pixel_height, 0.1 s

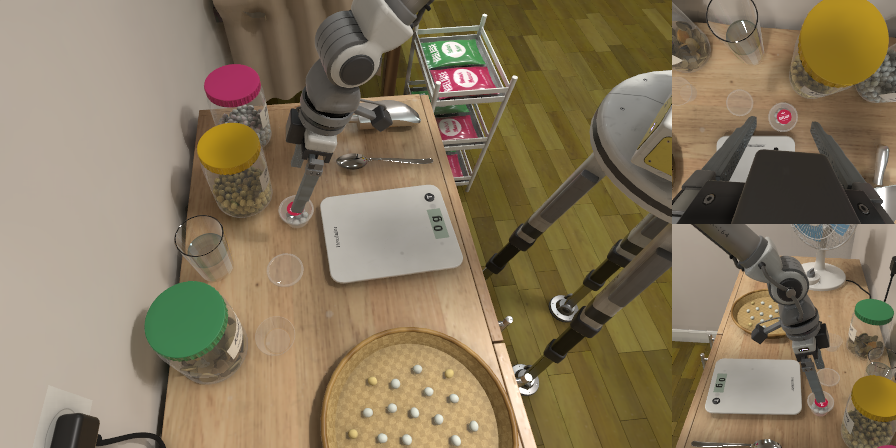R -66 525 408, -31 95 -3, -7 1 100, 80. Camera 629, -1 85 53, 100 1 0

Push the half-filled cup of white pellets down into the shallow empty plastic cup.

R294188086501494503500
